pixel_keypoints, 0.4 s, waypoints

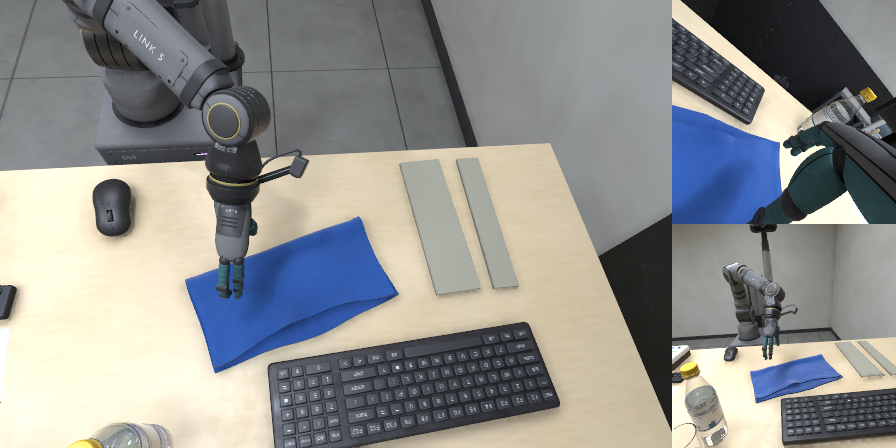R -135 53 604, -7 45 89, -17 87 -46, 81, tips 13 -10 103, 18 88 104, 3 89 105. Camera 1537, 7 -44 -89

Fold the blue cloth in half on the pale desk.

R425385555439416544424499549t500501500i500500500m500500500
